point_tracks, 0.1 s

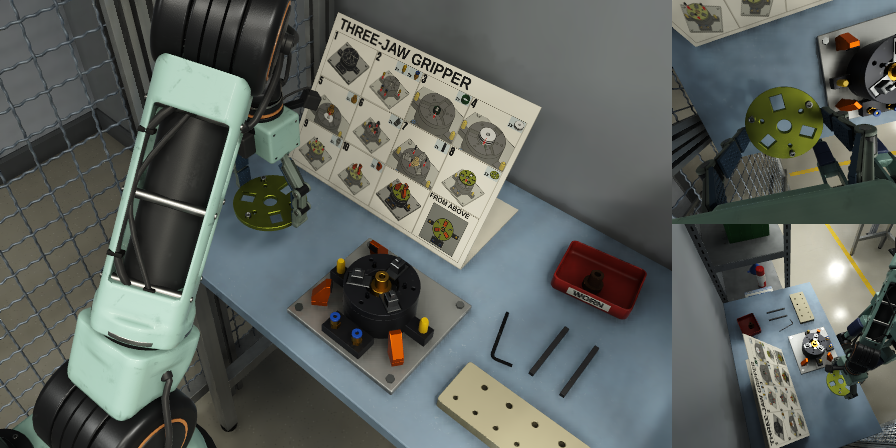R -106 -41 1029, 0 67 74, 74 50 -45, 118. Base. Camera 867, 1 -67 -74
0: (263.7, 141.3, 0.940)
1: (241.1, 177.9, 1.060)
2: (300.0, 219.2, 0.999)
base: (0.000, 0.000, 0.000)

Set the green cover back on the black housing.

0: (292.5, 151.0, 0.916)
1: (269.6, 190.0, 1.032)
2: (323.6, 227.6, 0.978)
